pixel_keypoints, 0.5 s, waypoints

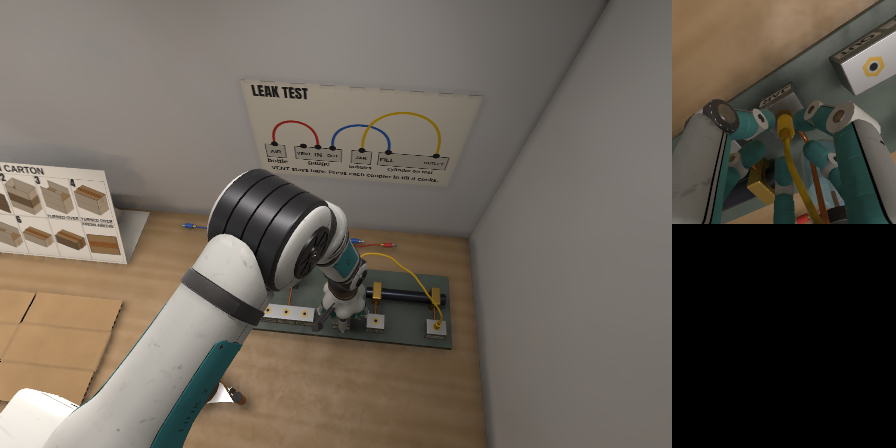R 18 223 993, 0 53 85, 5 -85 53, 37, tips 0 -26 146, 25 -8 147, 15 22 147, -15 21 147, -24 -8 146. Base. Camera 1069, 0 -53 -85

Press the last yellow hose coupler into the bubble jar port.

R507604497506642501506617494t500505500i494502500m496494500r505493500l506502500 B500500500
